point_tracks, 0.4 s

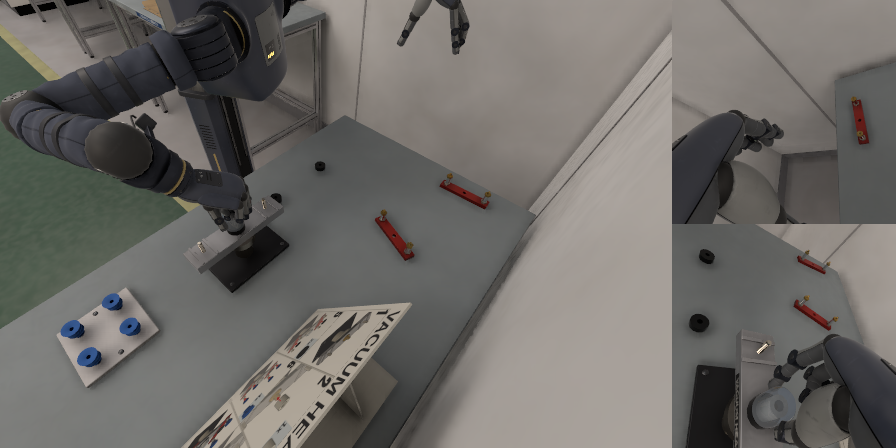R -196 -14 590, -3 62 79, 94 -25 23, 14, tips 2 26 125, 26 64 126, 7 45 69, -10 41 63, -22 40 56. L 201 -389 664, -3 62 79, -97 -20 12, 96, tips 15 12 123, 21 -106 124, 4 -106 125, -13 -107 122, -28 -104 102. Base. Camera 587, 3 -62 -78
0: (215.4, 168.7, 0.496)
1: (223.9, 218.0, 0.586)
2: (241.6, 213.7, 0.594)
3: (0.002, 0.026, 0.125)
4: (0.026, 0.064, 0.126)
5: (0.007, 0.045, 0.069)
6: (-0.010, 0.041, 0.063)
7: (-0.022, 0.040, 0.056)
10: (445.3, -26.9, 0.570)
11: (401.2, 39.4, 0.671)
12: (455.4, 46.4, 0.657)
13: (0.015, 0.012, 0.123)
14: (0.021, -0.106, 0.124)
15: (0.004, -0.106, 0.125)
16: (-0.013, -0.107, 0.122)
17: (-0.028, -0.104, 0.102)
base: (0.000, 0.000, 0.000)

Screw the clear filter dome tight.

0: (215.3, 168.4, 0.496)
1: (226.5, 217.2, 0.587)
2: (238.7, 214.2, 0.593)
3: (0.017, 0.035, 0.123)
4: (0.016, 0.055, 0.122)
5: (0.007, 0.045, 0.068)
10: (445.3, -27.0, 0.570)
11: (401.2, 39.4, 0.671)
12: (455.3, 46.3, 0.657)
